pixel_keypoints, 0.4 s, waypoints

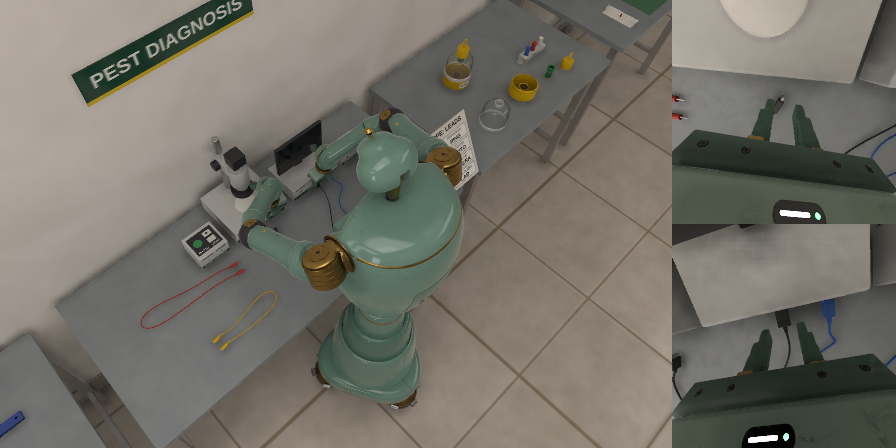R -69 -175 2187, -18 35 92, 73 -58 36, 36. L -245 -31 2086, -6 45 89, 81 -50 30, 26. Base. Camera 1854, 0 -52 -85

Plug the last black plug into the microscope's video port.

R490394456484426457492416456 L434471508444490507430495509 B500500500
